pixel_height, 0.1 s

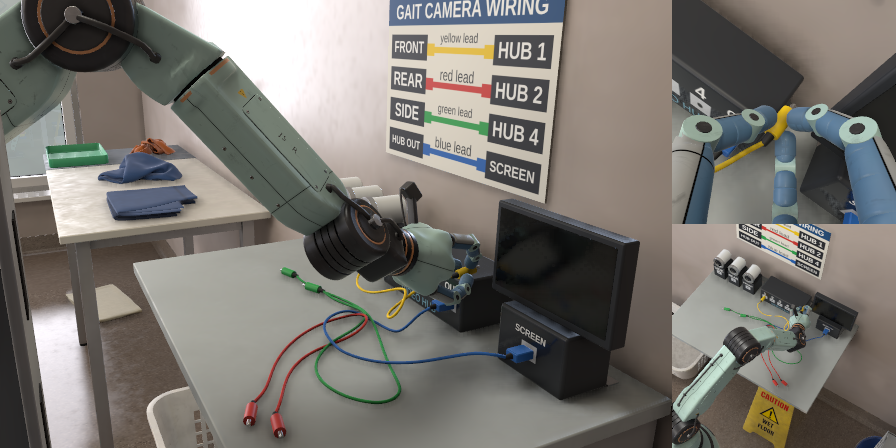R 180 318 831, 67 38 64, 67 7 -74, 12, tips 0 -15 146, 10 5 145, -12 8 146. Base. Camera 427, 0 29 96, 100 0 0

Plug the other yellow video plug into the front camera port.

R468267107503500498496t500502499i500500500m502497499 B500500500
